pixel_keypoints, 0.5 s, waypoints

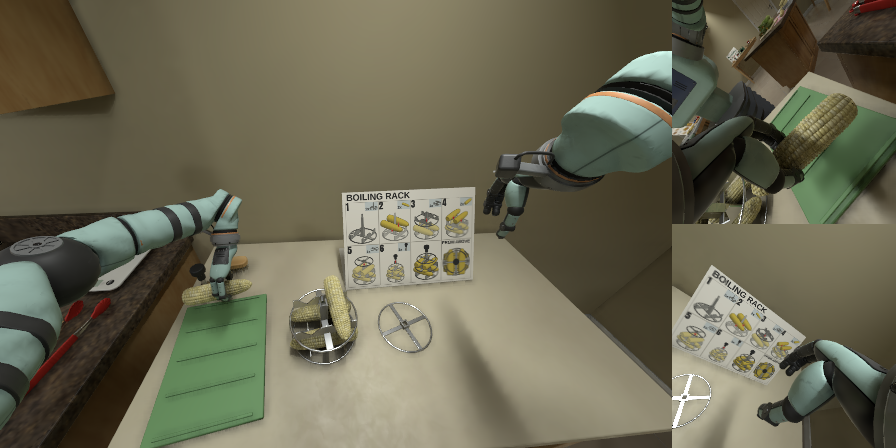R 266 -7 372, 0 80 60, 26 -58 77, 52, tips 13 7 104, 18 72 105, 3 71 105. L -272 162 564, -1 80 61, -11 -60 79, 31, tips 13 -20 104, 19 -64 105, 5 -62 105. Base. Camera 1447, 1 -80 -60

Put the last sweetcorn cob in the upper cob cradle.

R697384501666514495652474506t500500501i500500500m500501500 L400524356419577364408594385t504462481i499520494m499523491 B500500500
